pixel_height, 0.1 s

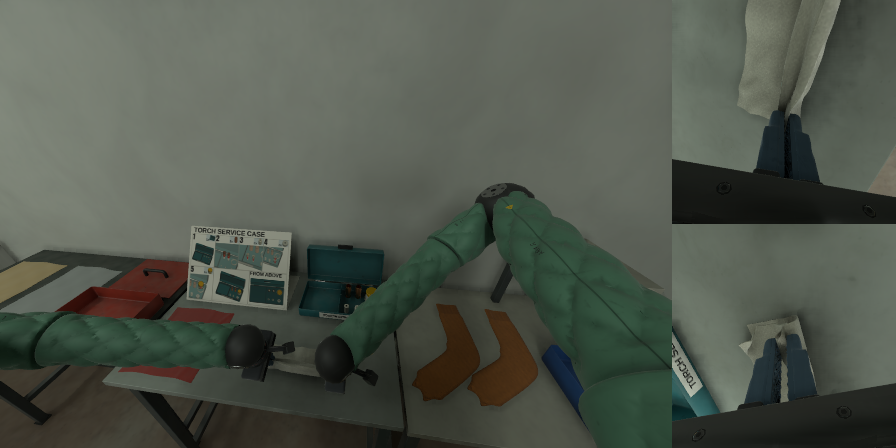R 10 676 352, 5 93 37, -12 38 -92, 8. L -193 675 378, 5 93 37, -12 38 -92, 3. Camera 721, 0 49 87, 100 0 0

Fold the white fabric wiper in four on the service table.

R337376034505500499499 L267366034506500499497
